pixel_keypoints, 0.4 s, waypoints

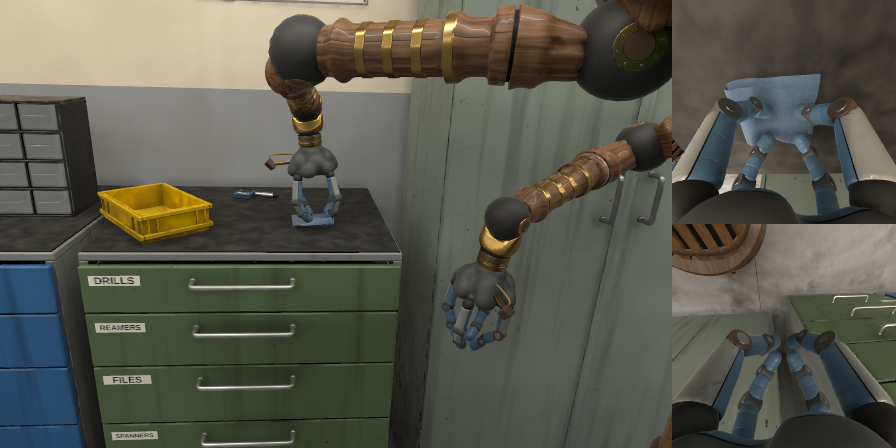R 278 241 1001, -15 90 42, -73 -39 56, 20, tips 0 -20 179, 20 0 179, 0 20 179, -19 0 179. L -48 -30 1256, 10 94 33, -75 -15 65, 49, tips 0 34 179, 35 0 179, 0 -35 179, -35 0 179. Camera 1344, 3 -95 -31

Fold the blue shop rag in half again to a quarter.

R644597500638675498619659502i500500500m500500500r500500500 L471416500467479502488485498t500501501i500500500m500499500r500500500
